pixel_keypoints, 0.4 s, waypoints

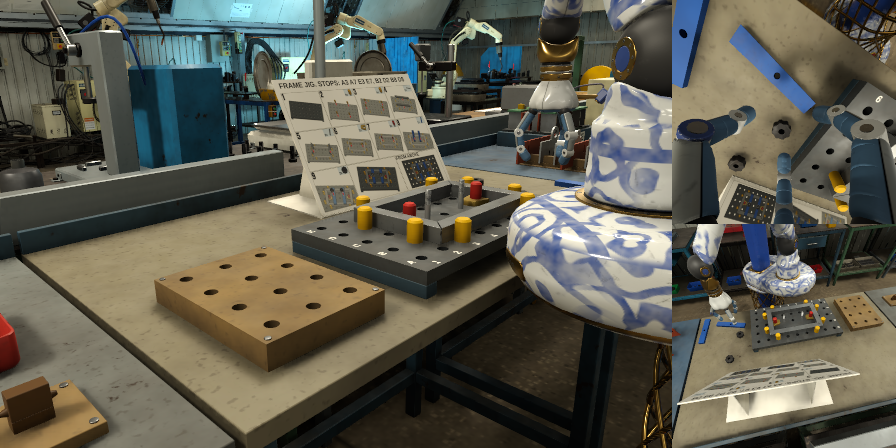R 443 -144 1095, 5 96 28, -73 23 -64, 73, tips 0 -45 147, 39 23 147, -39 23 146. Base. Camera 298, -2 -96 -29

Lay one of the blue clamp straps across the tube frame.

R760313584764391581743400584t500500500i500500500m500500500 B500500500
